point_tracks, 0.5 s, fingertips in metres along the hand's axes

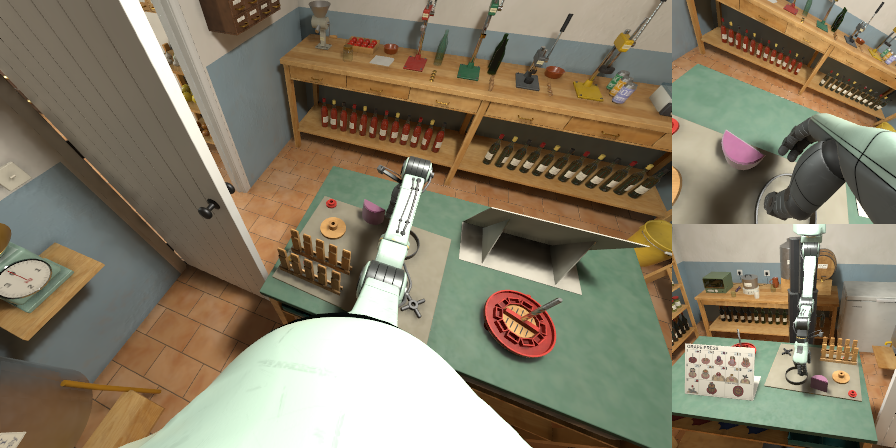R 213 -56 972, -27 69 67, 54 -47 70, 61, tips 19 16 149, 30 96 150, 8 97 150, -13 48 80. Base. Camera 895, 0 -60 -80
0: (406.9, 182.1, 0.892)
1: (388.0, 212.6, 0.944)
2: (396.5, 203.3, 1.000)
3 thumb: (0.019, 0.016, 0.149)
4 index: (0.030, 0.096, 0.150)
5 middle: (0.008, 0.097, 0.150)
6 ring: (-0.013, 0.048, 0.080)
base: (0.000, 0.000, 0.000)

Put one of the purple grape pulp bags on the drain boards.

0: (394.7, 181.1, 0.936)
1: (375.2, 209.1, 0.988)
2: (383.9, 200.8, 1.045)
5 middle: (0.008, 0.096, 0.149)
